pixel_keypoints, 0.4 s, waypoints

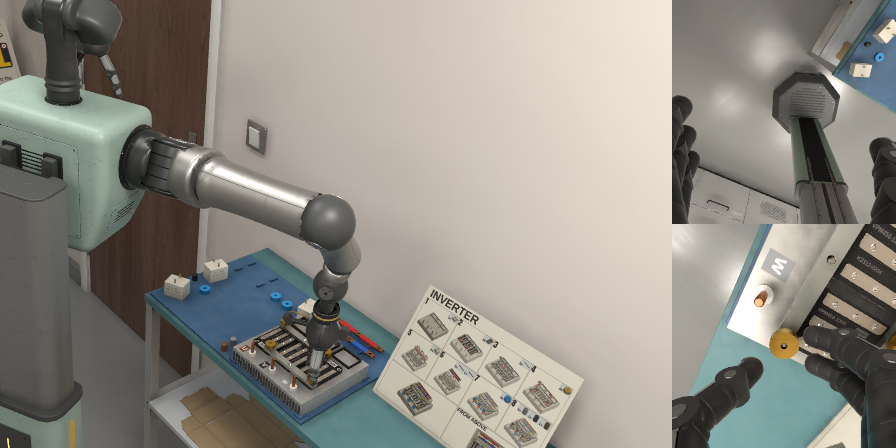R -44 334 1708, -14 87 48, 20 -45 87, 31, tips 0 -25 145, 23 23 147, 0 23 147, -23 102 129. L -614 -350 1864, -14 86 49, 94 28 -22, 126, tips 0 76 145, 23 -74 147, 0 -74 147, -23 -74 147. Base. Camera 1239, 14 -86 -49

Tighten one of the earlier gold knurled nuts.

R486665507478734509482717505t500502501i500499500m500498501r500501500 L256221500 B500500500
